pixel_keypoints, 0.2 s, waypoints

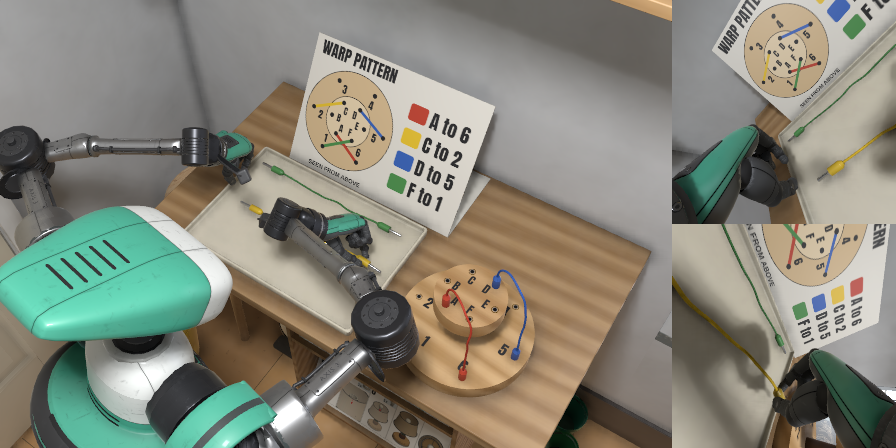R 50 67 1566, 49 75 45, 60 -66 45, 1, tips 16 35 124, 16 58 125, 6 45 63, -10 42 56, -22 41 52. L -209 -107 1656, -9 51 86, -57 68 -46, 12, tips 16 -28 125, 15 -66 126, 6 -43 74, -10 -40 66, -22 -39 59. Base. Camera 1356, -5 -59 -80

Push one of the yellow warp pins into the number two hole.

R499477489521548498525540496t504524490i505476489m500500500r500501499l500501499 L401374500398430501405418499t500500500i500500500m500500500r500500499l500500500 B500500500
